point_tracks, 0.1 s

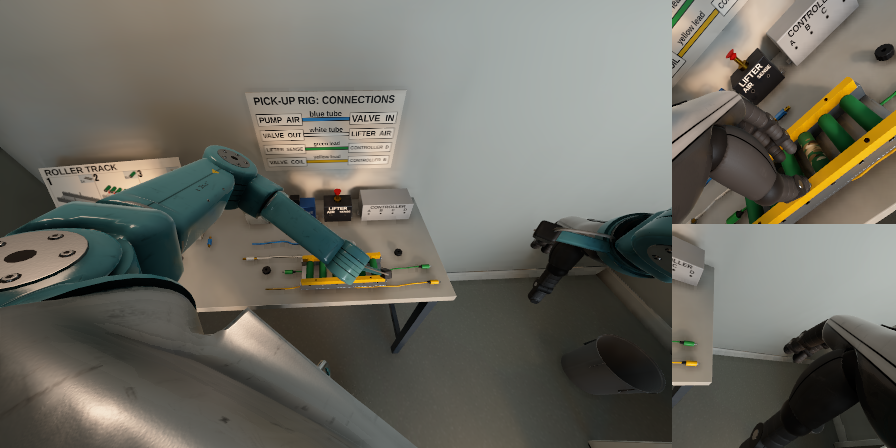R 336 73 371, 0 68 73, 57 -60 56, 96, tips 15 -12 123, 21 106 124, 4 106 125. L 34 129 652, 1 68 73, 4 73 -68, 27, tips 15 -25 125, 21 -66 126, 4 -68 126. Base. Head 35 47. Camera 667, 0 -68 -73
0: (601.1, 215.7, 0.283)
1: (535.4, 294.1, 0.338)
2: (540.3, 244.1, 0.403)
3: (0.015, -0.012, 0.123)
4: (0.021, 0.106, 0.124)
5: (0.004, 0.106, 0.125)
10: (348.2, 241.7, 0.564)
11: (347.4, 274.3, 0.636)
12: (346.1, 260.4, 0.668)
13: (0.015, -0.025, 0.125)
14: (0.021, -0.066, 0.126)
15: (0.004, -0.068, 0.126)
base: (0.000, 0.000, 0.000)
head: (0.613, 0.821)

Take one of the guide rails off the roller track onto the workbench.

0: (601.0, 215.7, 0.283)
1: (535.4, 294.0, 0.338)
2: (540.3, 244.0, 0.403)
10: (345.3, 246.4, 0.570)
11: (344.7, 277.7, 0.644)
12: (343.1, 264.6, 0.673)
13: (0.015, -0.028, 0.124)
14: (0.021, -0.067, 0.125)
15: (0.004, -0.067, 0.125)
